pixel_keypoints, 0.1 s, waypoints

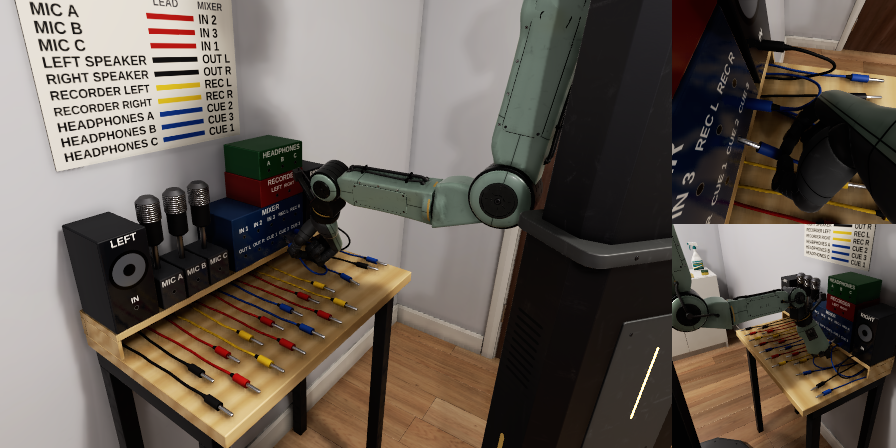R -96 88 1058, -65 70 29, 59 22 78, 0, tips 22 46 128, 26 65 130, 8 54 76, -14 52 68. Base. Camera 539, 2 -92 -39

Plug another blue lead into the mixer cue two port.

R491498502457549501462550502t502507496i501491495m500500500r500499500 B501500500
